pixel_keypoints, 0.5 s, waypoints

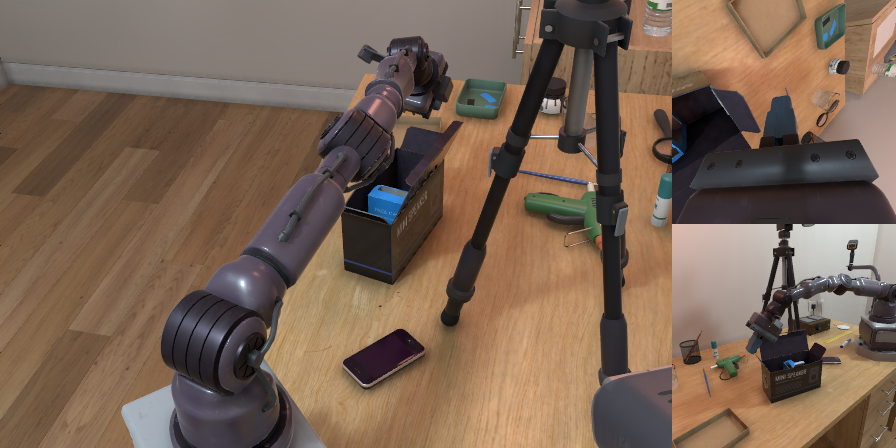R 157 -208 1369, 28 24 93, 36 -92 13, 0. Camera 1627, -5 -79 -61

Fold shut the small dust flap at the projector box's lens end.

R578283506589333506593317506
